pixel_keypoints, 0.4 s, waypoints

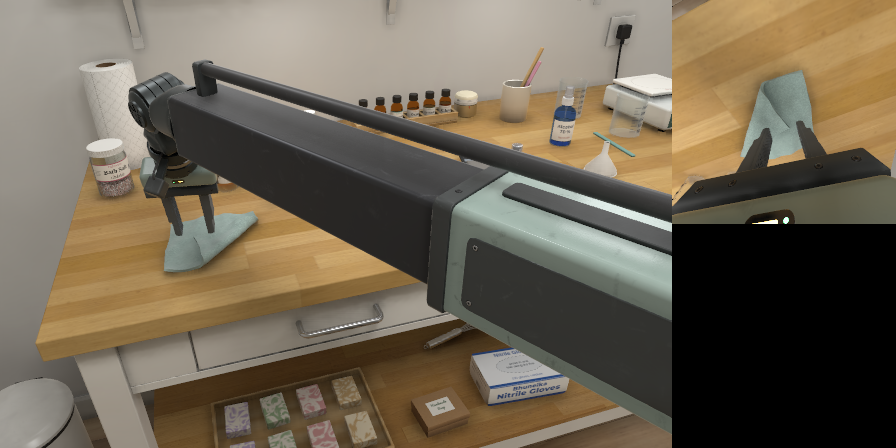R -245 2 912, -2 65 76, -99 8 -10, 43. Camera 1407, -4 -86 -51

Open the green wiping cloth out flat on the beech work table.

R347443513379513511342517511
